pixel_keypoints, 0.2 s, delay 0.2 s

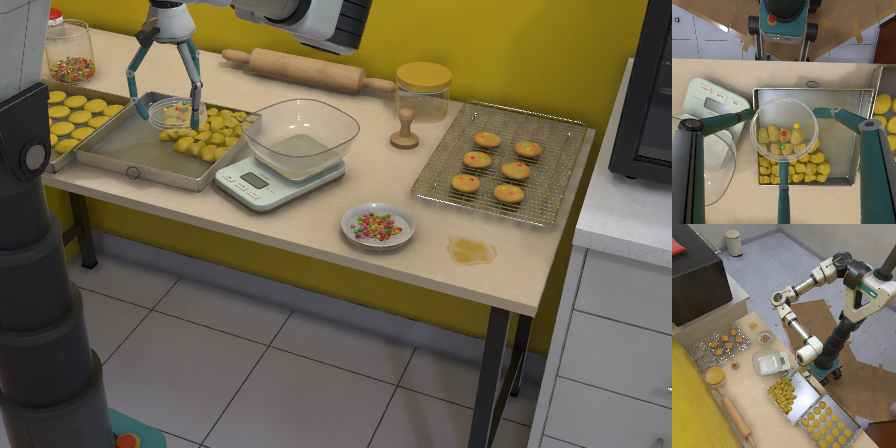R -283 -202 1532, -2 81 58, -63 -46 62, 98, tips 0 -55 199, 49 27 200, -48 28 199. Base. Camera 1608, 2 -81 -58

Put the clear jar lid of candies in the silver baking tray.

R307241521331346526298317515t500507500i491495499m508494499 B500500500
